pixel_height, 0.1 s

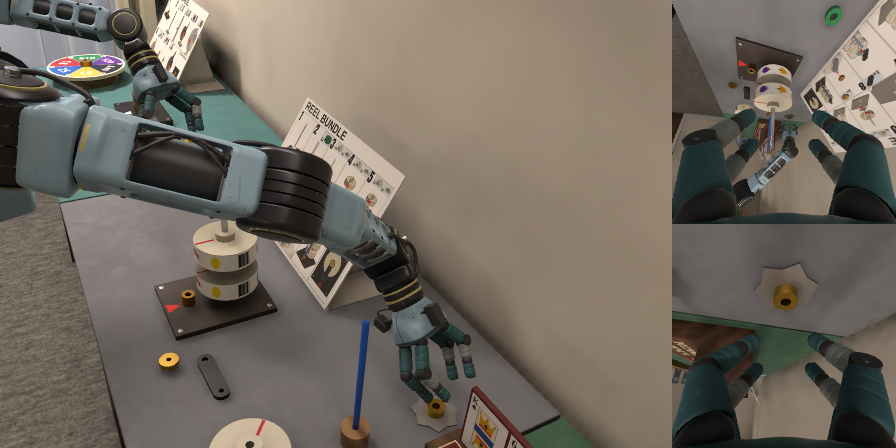R 203 686 652, 49 73 -47, 70 0 72, 48, tips 19 -32 131, 19 32 131, -19 32 131, -19 -32 131. L -280 492 1085, 48 73 -48, 71 0 70, 58, tips 18 37 131, 19 -37 131, -19 -37 131, -19 37 131. Base. Camera 768, 3 53 85, 100 -5 0

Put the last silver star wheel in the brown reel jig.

R446383076500500500501t500500500i500500500m500500500r500500500 L177132276500500500501i500500500m500500500r500500500 B500500500
